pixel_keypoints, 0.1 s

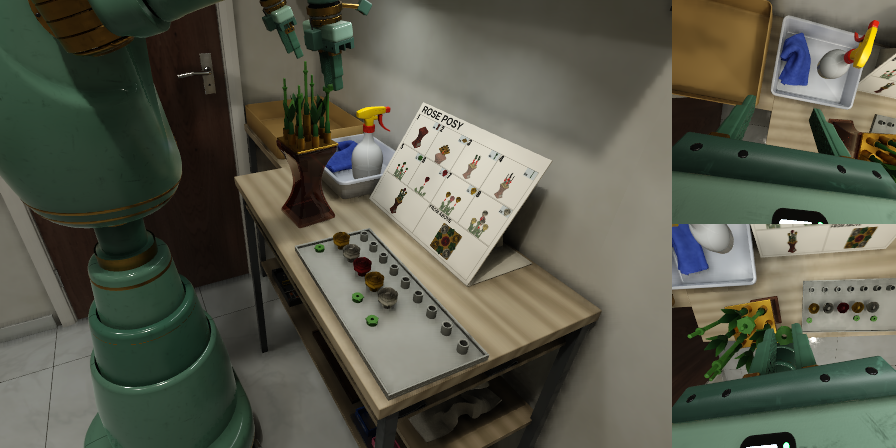R -5 -302 903, 12 79 60, 58 44 -69, 21. L -121 -498 1217, 33 70 63, 42 49 -76, 70. Base. Camera 1393, 1 -84 -53

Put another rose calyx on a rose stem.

R483171529488259519494261535 L440177500 B500500500
